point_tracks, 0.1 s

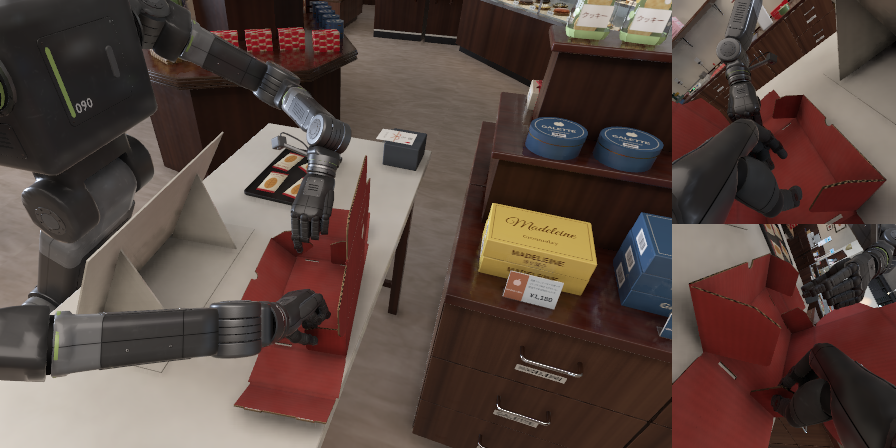R -39 199 747, 45 67 58, 19 -71 67, 0, tips 17 38 124, 18 51 126, 7 45 63, -10 43 56, -22 42 51. L -66 33 862, -6 84 55, 25 -52 82, 25, tips 16 -19 124, 15 -74 125, 6 -44 74, -10 -41 66, -21 -39 60. Base. Camera 1470, 1 -78 -62
0: (277.8, 295.5, 0.677)
1: (312.2, 338.5, 0.740)
2: (314.7, 328.6, 0.754)
3: (0.017, 0.038, 0.124)
4: (0.018, 0.051, 0.126)
5: (0.007, 0.045, 0.063)
6: (-0.010, 0.043, 0.056)
7: (-0.022, 0.042, 0.051)
10: (304.3, 188.1, 0.796)
11: (306.5, 233.1, 0.880)
12: (299.8, 245.0, 0.844)
13: (0.016, -0.019, 0.124)
14: (0.015, -0.074, 0.125)
15: (0.006, -0.044, 0.074)
16: (-0.010, -0.041, 0.066)
17: (-0.021, -0.039, 0.060)
base: (0.000, 0.000, 0.000)

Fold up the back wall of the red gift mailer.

0: (278.1, 297.8, 0.680)
1: (312.0, 340.7, 0.743)
2: (314.5, 330.8, 0.757)
3: (0.020, 0.049, 0.120)
4: (0.019, 0.039, 0.121)
5: (0.007, 0.044, 0.063)
7: (-0.021, 0.042, 0.051)
10: (304.2, 173.1, 0.817)
11: (300.7, 216.9, 0.904)
12: (295.0, 228.0, 0.867)
13: (0.015, -0.019, 0.124)
15: (0.006, -0.043, 0.074)
